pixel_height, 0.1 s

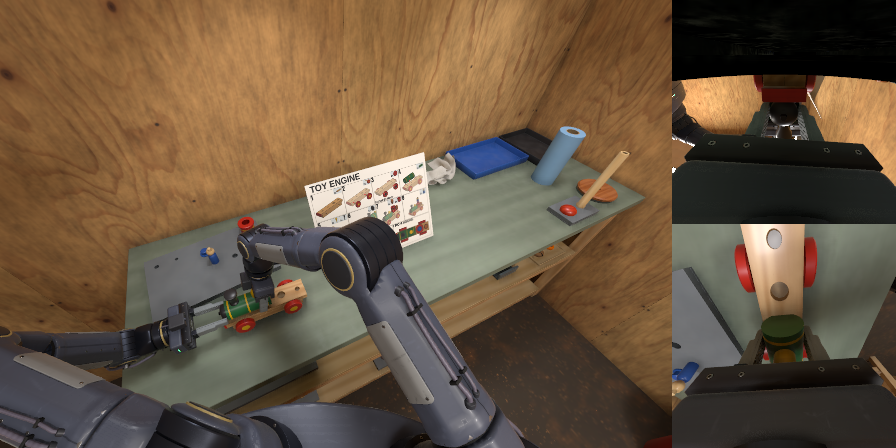R -205 698 386, -15 99 -7, 41 0 -91, 51. L -301 700 343, 91 4 41, -40 -8 91, 40. Base. Camera 769, 0 72 69, 100 0 0

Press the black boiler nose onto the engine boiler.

R257299071500500501490 L220313069500500500491 B500500500
